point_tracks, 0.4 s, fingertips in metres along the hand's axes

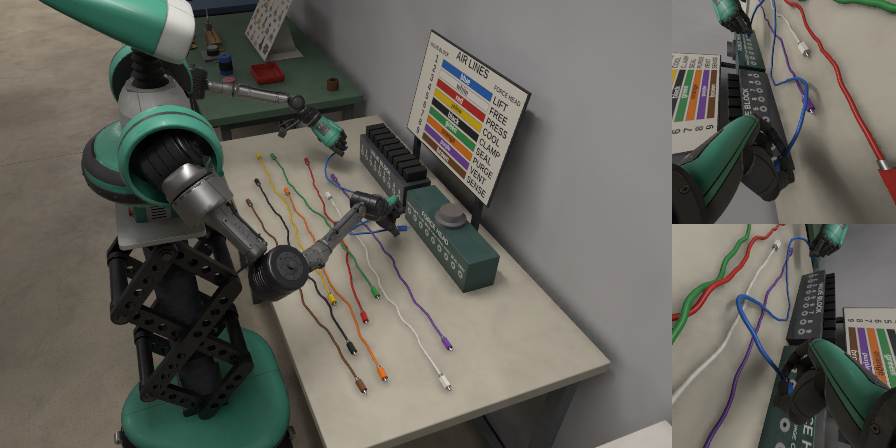R 168 16 1498, 60 61 52, -9 -59 80, 0, tips 18 35 107, 19 55 109, 6 46 63, -10 43 56, -22 42 51. L 13 -240 1834, 47 41 78, -56 -55 62, 0, tips 18 -35 107, 19 -55 109, 7 -46 62, -10 -43 56, -22 -42 51. Base. Camera 982, 0 -79 -61
0: (371.8, 201.2, 1.436)
1: (397.1, 231.1, 1.490)
2: (395.8, 226.6, 1.506)
3 thumb: (0.018, 0.035, 0.107)
4 index: (0.019, 0.055, 0.109)
5 middle: (0.006, 0.046, 0.063)
6 ring: (-0.010, 0.043, 0.056)
7 little: (-0.022, 0.042, 0.051)
10: (321.4, 132.3, 1.740)
11: (337.1, 150.1, 1.840)
12: (340.6, 152.9, 1.828)
13 thumb: (0.018, -0.035, 0.107)
14 index: (0.019, -0.055, 0.109)
15 middle: (0.007, -0.046, 0.062)
16 ring: (-0.010, -0.043, 0.056)
17 little: (-0.022, -0.042, 0.051)
base: (0.000, 0.000, 0.000)

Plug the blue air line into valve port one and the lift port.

0: (373.9, 197.7, 1.465)
1: (395.4, 225.1, 1.535)
2: (392.5, 221.0, 1.550)
3 thumb: (0.019, 0.044, 0.102)
4 index: (0.020, 0.047, 0.104)
5 middle: (0.006, 0.046, 0.062)
7 little: (-0.021, 0.042, 0.051)
10: (325.4, 132.8, 1.758)
11: (342.3, 153.4, 1.850)
12: (344.5, 156.5, 1.836)
13 thumb: (0.018, -0.040, 0.105)
14 index: (0.020, -0.050, 0.107)
15 middle: (0.007, -0.044, 0.065)
16 ring: (-0.010, -0.043, 0.057)
17 little: (-0.021, -0.041, 0.052)
